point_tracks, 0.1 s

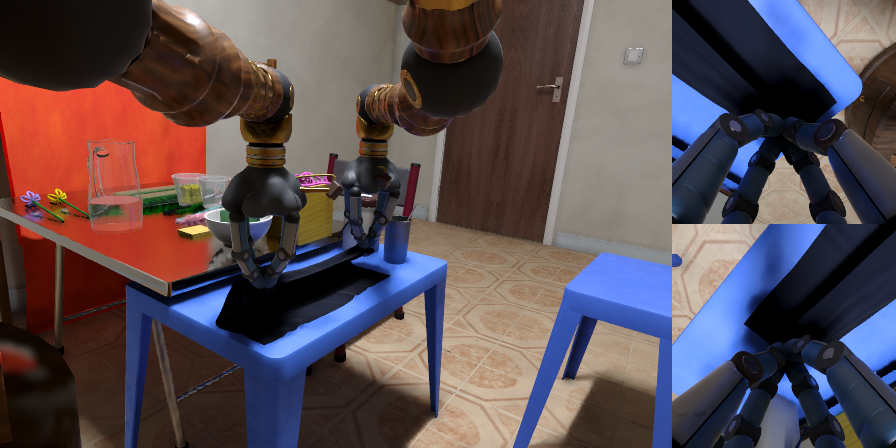R 69 32 968, -5 97 25, -80 -18 57, 0, tips 0 -6 181, 12 0 180, 0 11 180, -10 2 180. L -116 84 726, -5 97 25, 79 19 -58, 1, tips 0 9 180, 14 0 179, 0 -12 179, -11 1 179. Camera 805, 5 -97 -25
0: (370.3, 183.1, 0.939)
1: (370.6, 238.5, 0.963)
2: (362.9, 236.7, 0.974)
3: (0.000, -0.006, 0.181)
4: (0.012, 0.000, 0.180)
5: (0.000, 0.011, 0.180)
6: (-0.010, 0.002, 0.180)
10: (264.6, 202.3, 0.696)
11: (268.3, 275.9, 0.720)
12: (259.3, 272.6, 0.732)
13: (0.000, 0.009, 0.180)
14: (0.014, 0.000, 0.179)
15: (0.000, -0.012, 0.179)
16: (-0.011, 0.001, 0.179)

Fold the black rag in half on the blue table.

0: (372.2, 183.8, 0.940)
1: (372.4, 239.2, 0.963)
2: (364.7, 237.4, 0.975)
3: (0.000, 0.021, 0.163)
4: (-0.024, 0.000, 0.155)
5: (0.000, -0.024, 0.155)
6: (0.024, 0.000, 0.155)
10: (267.3, 203.6, 0.697)
11: (270.7, 277.0, 0.721)
12: (262.0, 273.9, 0.732)
13: (0.000, -0.016, 0.163)
14: (-0.020, 0.000, 0.156)
15: (0.000, 0.022, 0.155)
16: (0.021, 0.000, 0.155)
